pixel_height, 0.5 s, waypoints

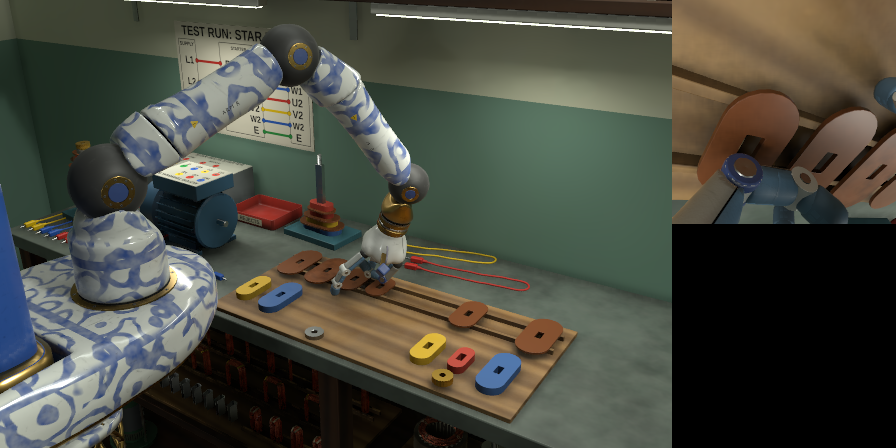R 46 680 1264, -29 93 21, -76 -36 55, 99, tips 0 27 100, 63 36 146, -63 36 147. Base. Camera 693, -1 39 92, 100 3 0

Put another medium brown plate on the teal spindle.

R368285013500500500472t500499499i484491500m516491500 B500500500
